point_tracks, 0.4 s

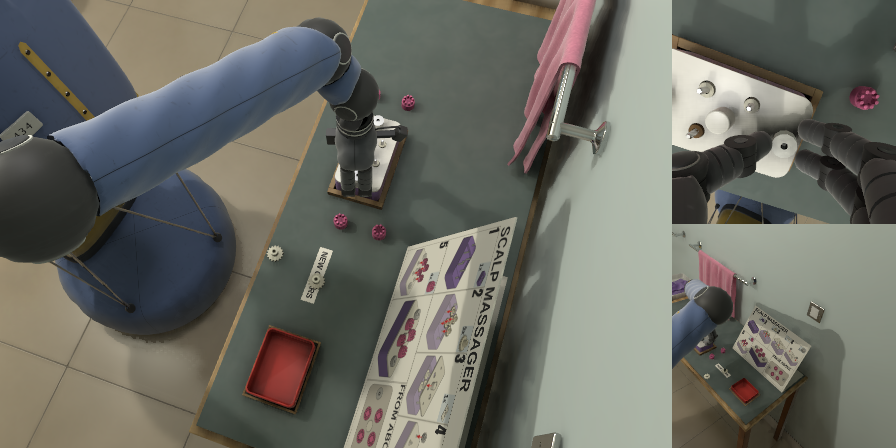R 42 -96 1145, 6 37 93, -4 93 -37, 22, tips 0 -22 176, 15 22 179, -15 21 178. Camera 1114, -5 -37 -93
0: (355.3, 140.8, 1.033)
1: (357.6, 162.3, 1.152)
2: (357.0, 182.1, 1.137)
3: (0.000, -0.022, 0.176)
4: (0.015, 0.022, 0.179)
5: (-0.015, 0.021, 0.178)

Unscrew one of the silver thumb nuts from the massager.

0: (355.0, 140.3, 1.034)
1: (362.4, 163.7, 1.151)
2: (351.4, 180.8, 1.139)
4: (0.015, 0.021, 0.179)
5: (-0.015, 0.022, 0.178)
